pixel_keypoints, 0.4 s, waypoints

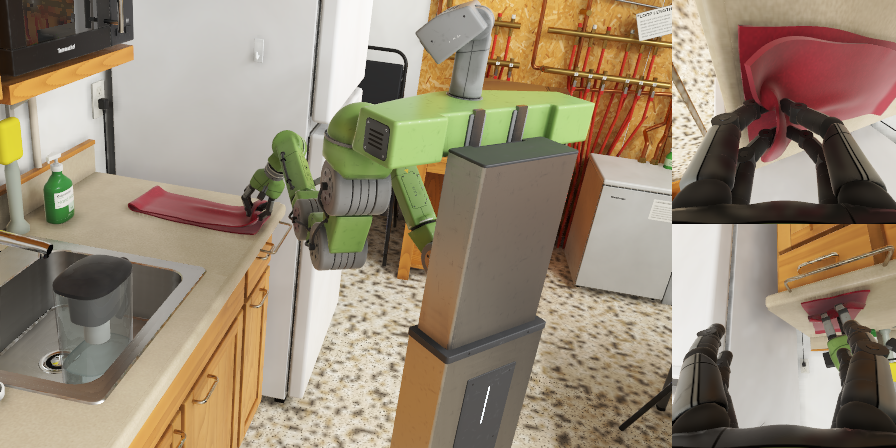R -24 -110 1899, -71 31 63, -57 29 -77, 126, tips 18 -74 147, 18 74 147, -18 74 147, -18 -74 147. L -241 -41 1916, -47 65 60, -85 -51 -12, 2, tips 18 1 146, 18 -17 149, -18 -4 147, -18 8 146. Camera 1709, 10 -91 -41

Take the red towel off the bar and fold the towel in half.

R521418500t500501500i500500500m500499500r500501500 L435437501415477501418480501t500483489i500536479m500530479r500473484
